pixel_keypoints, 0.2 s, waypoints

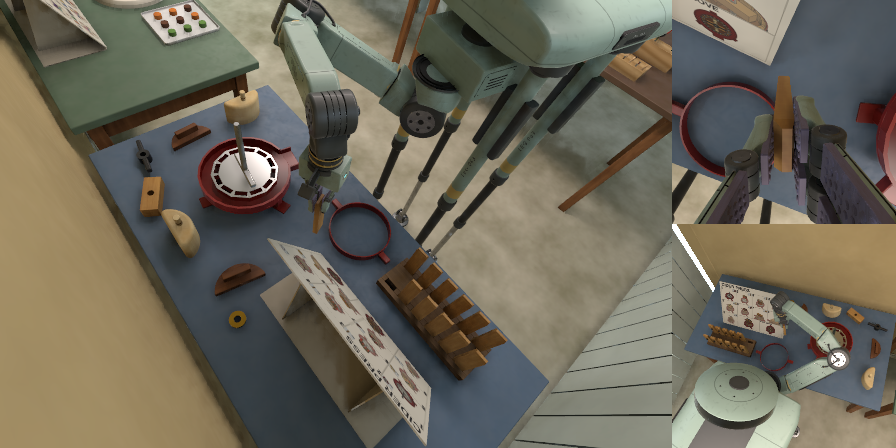R -34 -46 732, -11 50 86, -90 -42 14, 11. Base. Camera 840, 12 -49 -86

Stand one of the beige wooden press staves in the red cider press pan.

R460390508462450507456441508 B501500500
